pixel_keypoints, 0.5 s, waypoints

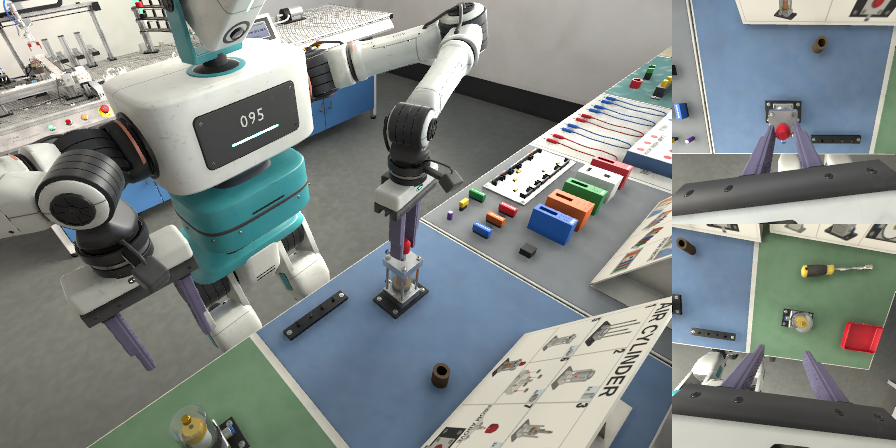R -224 163 530, 7 76 65, -76 46 -46, 71. L 133 44 749, 7 76 65, -66 52 -54, 33. Base. Camera 684, -7 -76 -65

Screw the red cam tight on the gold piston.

R306588500 L569458501572544493559520506
